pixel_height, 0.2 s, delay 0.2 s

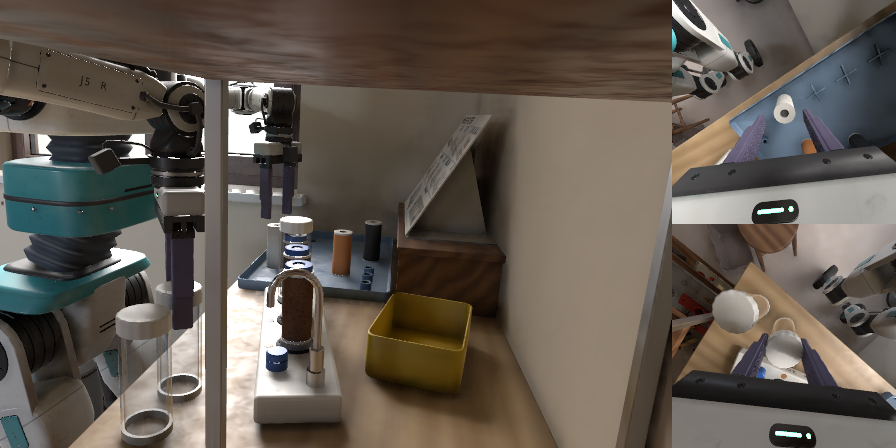R -192 261 620, 0 100 0, -40 0 92, 58. L -130 237 1189, 0 100 -1, 52 1 85, 70. Base. Camera 381, 1 21 98, 100 -5 0

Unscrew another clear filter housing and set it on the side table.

R178309118500500500514 L276210143 B500500500
